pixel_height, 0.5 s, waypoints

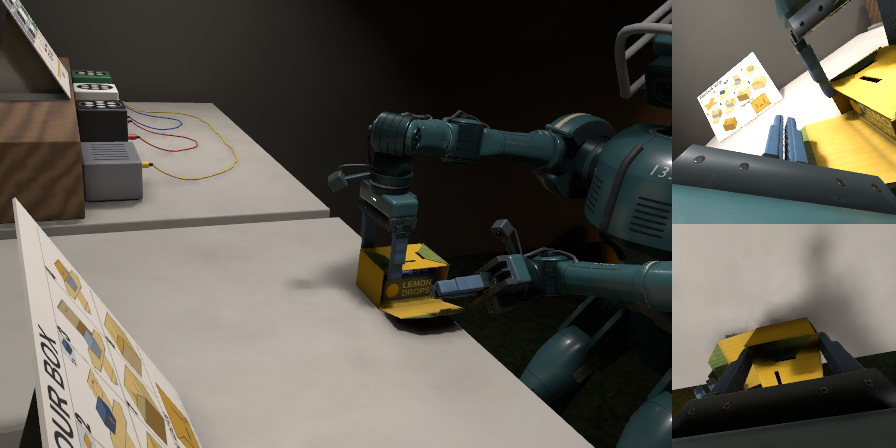R 108 407 917, 0 100 0, -40 0 92, 88. L 193 405 819, -92 0 -40, -26 74 61, 5. Base. Camera 474, 3 36 93, 100 -9 0

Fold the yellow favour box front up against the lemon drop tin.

R380259067500500500497 L450297071537500516497 B500500500
